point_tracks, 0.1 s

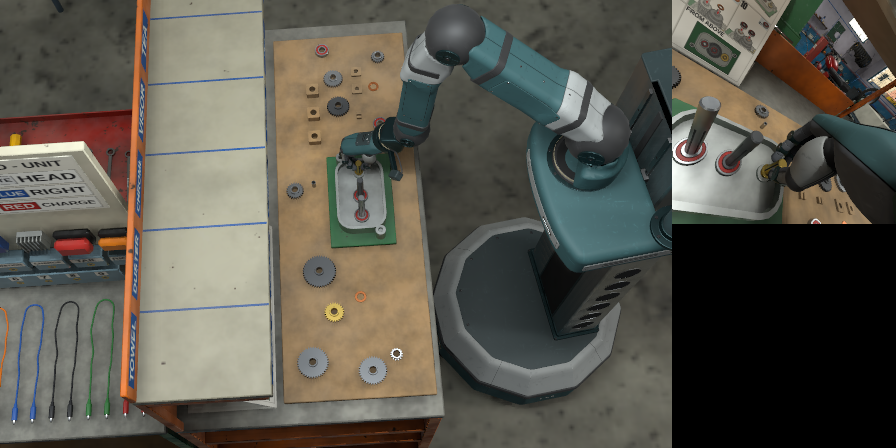R 52 -136 1928, 5 37 93, -95 -27 15, 7, tips 15 35 125, 24 56 125, 7 57 125. Camera 1827, -4 -37 -93
0: (356.5, 139.1, 1.817)
1: (363.2, 164.9, 1.926)
2: (352.1, 162.0, 1.930)
3: (0.015, 0.035, 0.125)
4: (0.024, 0.056, 0.125)
5: (0.007, 0.057, 0.125)

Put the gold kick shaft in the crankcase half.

0: (356.7, 140.9, 1.822)
1: (361.9, 166.1, 1.932)
2: (353.6, 163.8, 1.935)
3: (0.015, 0.039, 0.124)
4: (0.024, 0.055, 0.125)
5: (0.007, 0.055, 0.124)
